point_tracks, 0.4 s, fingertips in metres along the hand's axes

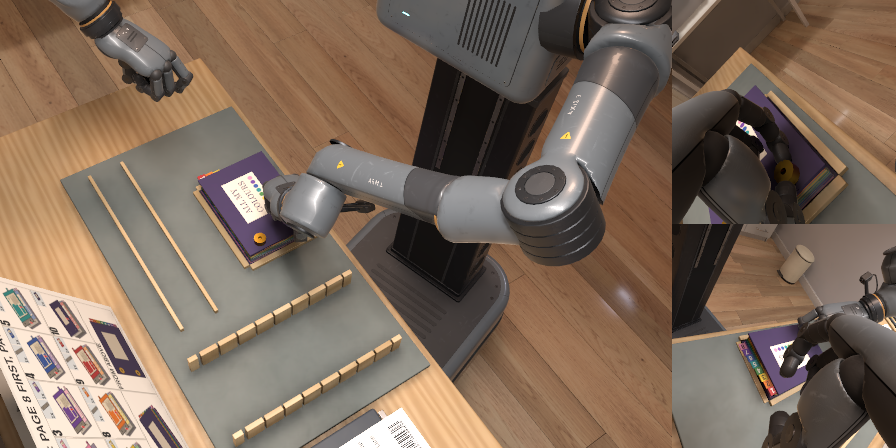R -289 -216 1227, -6 56 83, 93 33 -15, 18, tips 17 22 108, 26 70 109, 6 44 75, -13 40 66. L -72 -5 1260, -8 54 84, 37 79 -48, 8, tips 18 -27 107, 25 -58 109, 6 -45 65, -14 -43 58. Camera 1091, 6 -56 -83
0: (144.7, 32.0, 1.128)
1: (145.0, 85.4, 1.230)
2: (166.2, 92.5, 1.225)
3 thumb: (0.017, 0.022, 0.108)
4 index: (0.026, 0.070, 0.109)
5 middle: (0.006, 0.044, 0.075)
6 ring: (-0.013, 0.040, 0.066)
10: (294.2, 177.4, 1.159)
11: (294.6, 226.9, 1.253)
12: (288.8, 213.7, 1.267)
13 thumb: (0.018, -0.027, 0.107)
14 index: (0.025, -0.058, 0.109)
15 middle: (0.006, -0.045, 0.065)
16 ring: (-0.014, -0.043, 0.058)

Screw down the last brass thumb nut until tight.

0: (144.7, 32.6, 1.129)
1: (145.1, 85.9, 1.231)
2: (166.2, 93.0, 1.225)
10: (294.1, 177.4, 1.160)
11: (293.0, 225.0, 1.255)
12: (292.2, 214.8, 1.266)
13 thumb: (0.017, -0.030, 0.106)
14 index: (0.025, -0.052, 0.106)
15 middle: (0.006, -0.045, 0.064)
16 ring: (-0.014, -0.043, 0.057)
